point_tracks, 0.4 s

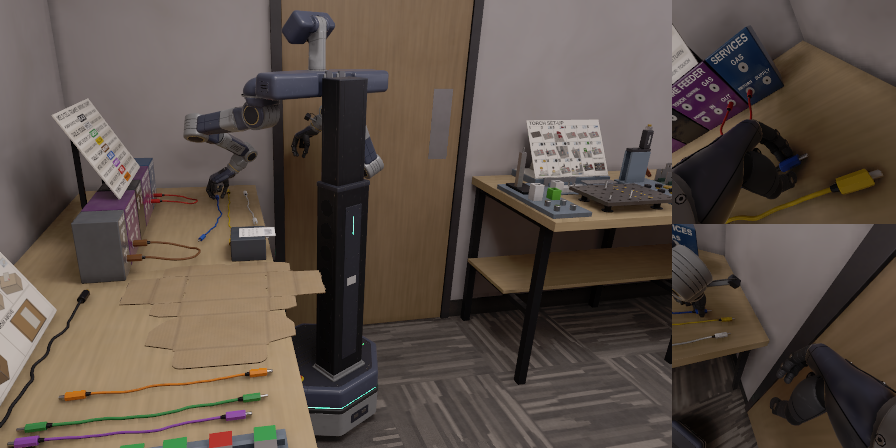R -164 -318 2267, -15 97 19, -79 -23 56, 29, tips 15 25 125, 24 68 125, 6 69 125, -10 40 66, -22 39 59. L -516 -124 2176, -14 90 41, 94 -2 35, 22, tips 14 -28 125, 24 -65 125, 6 -65 126, -10 -40 66, -22 -39 59. Base. Camera 667, 2 -94 -35
0: (302.7, 126.6, 2.245)
1: (303.0, 154.0, 2.254)
2: (295.0, 152.4, 2.281)
3: (0.015, 0.025, 0.125)
4: (0.024, 0.068, 0.125)
5: (0.006, 0.069, 0.125)
6: (-0.010, 0.040, 0.066)
7: (-0.022, 0.039, 0.059)
10: (217.9, 168.6, 2.126)
11: (221.7, 194.6, 2.183)
12: (211.9, 194.5, 2.169)
13: (0.014, -0.028, 0.125)
14: (0.024, -0.065, 0.125)
15: (0.006, -0.065, 0.126)
16: (-0.010, -0.040, 0.066)
17: (-0.022, -0.039, 0.059)
base: (0.000, 0.000, 0.000)

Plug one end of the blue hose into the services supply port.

0: (302.7, 126.7, 2.245)
1: (303.1, 154.1, 2.254)
2: (295.0, 152.4, 2.281)
4: (0.023, 0.068, 0.125)
6: (-0.010, 0.040, 0.065)
7: (-0.021, 0.039, 0.059)
10: (218.1, 169.4, 2.127)
11: (219.3, 195.3, 2.180)
12: (214.6, 195.3, 2.173)
13: (0.015, -0.038, 0.125)
14: (0.024, -0.056, 0.126)
15: (0.006, -0.055, 0.126)
17: (-0.021, -0.040, 0.060)
